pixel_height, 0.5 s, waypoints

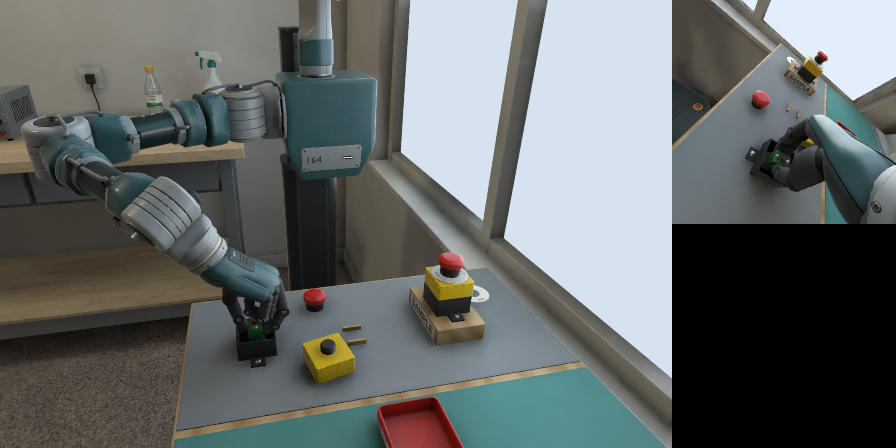R -121 423 530, -2 100 0, 99 2 16, 14, tips 15 29 124, 24 58 126, 6 59 125, -10 42 56, -22 42 51. Base. Camera 465, 0 44 90, 100 0 0

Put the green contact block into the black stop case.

R256320046500500500486t502518495i498490497m500493497r500500500l501499500 B500500500
